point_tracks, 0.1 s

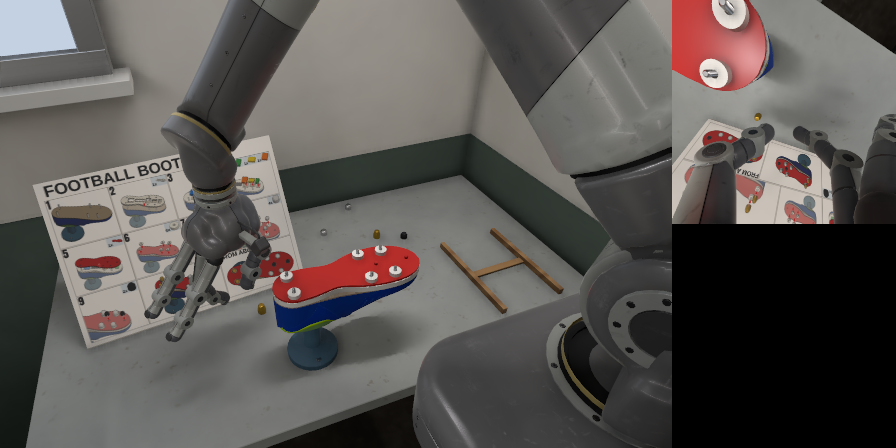R -169 103 753, 0 80 60, -72 42 -55, 24, tips 0 -25 176, 30 122 159, 0 23 178, -30 125 157. Base. Camera 656, -2 -81 -59
0: (221.9, 228.1, 0.681)
1: (244.2, 278.7, 0.766)
2: (221.7, 292.0, 0.741)
3: (0.000, -0.025, 0.176)
4: (0.030, 0.122, 0.159)
5: (0.000, 0.023, 0.178)
6: (-0.030, 0.125, 0.157)
base: (0.000, 0.000, 0.000)

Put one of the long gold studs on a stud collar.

0: (230.3, 232.0, 0.719)
1: (248.5, 278.7, 0.807)
2: (231.5, 294.4, 0.776)
4: (0.030, 0.126, 0.156)
